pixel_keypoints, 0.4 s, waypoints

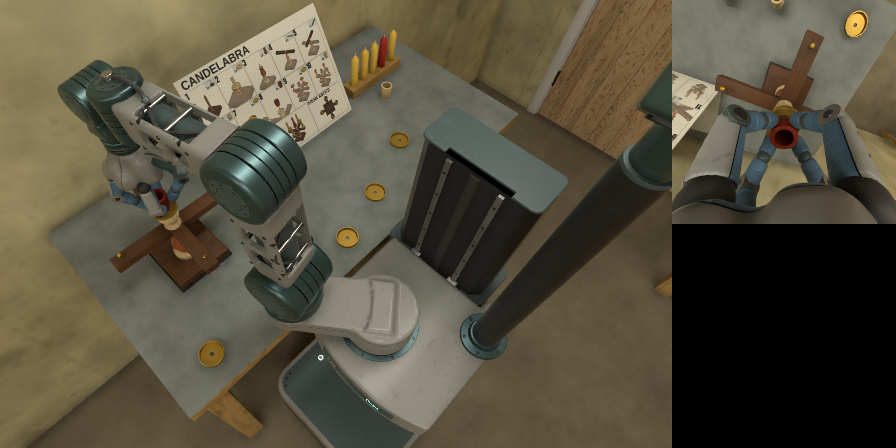R -339 -49 849, -1 51 86, -93 30 -19, 29, tips 0 -23 157, 24 0 157, 0 24 157, -24 0 157. Base. Camera 938, 1 -52 -86

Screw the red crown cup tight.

R299400500336454501308467499t500498500i502500500m500502500r498500500 B501500500
